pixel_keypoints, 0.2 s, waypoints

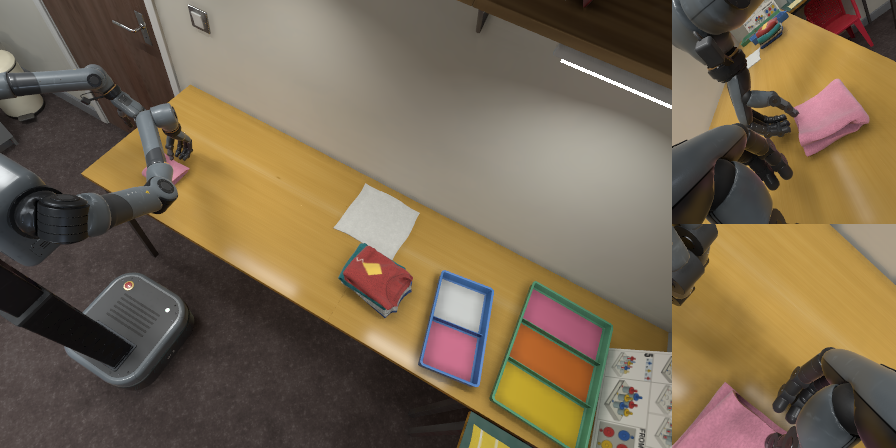R -642 -272 1518, -34 80 49, 35 -38 86, 20, tips 17 29 123, 25 66 124, 6 65 124, -14 65 121. L -785 -384 1504, -11 50 86, -94 -33 7, 45, tips 17 -16 123, 26 -77 125, 6 -77 125, -15 -77 121. Base. Camera 2115, 11 -50 -86

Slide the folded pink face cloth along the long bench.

R345351496337396497346390503t500496501i500503501m500503501r500504500 L291319500294349500310359500t500500500i500500500r500500500
